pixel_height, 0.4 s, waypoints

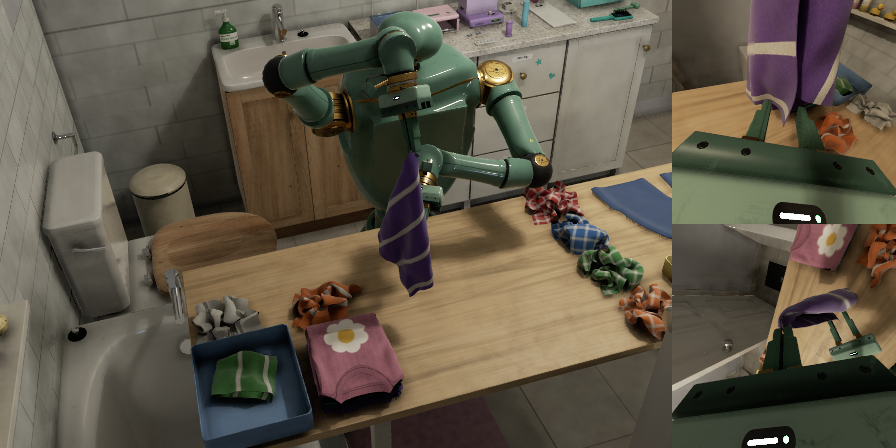R 109 788 1258, 14 84 -52, -67 47 58, 2. L 103 1044 1296, -31 34 -89, -94 4 34, 34. Base. Camera 1243, -4 62 79, 100 7 0

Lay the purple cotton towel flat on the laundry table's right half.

R413146455500500500502 L409230198 B500500500
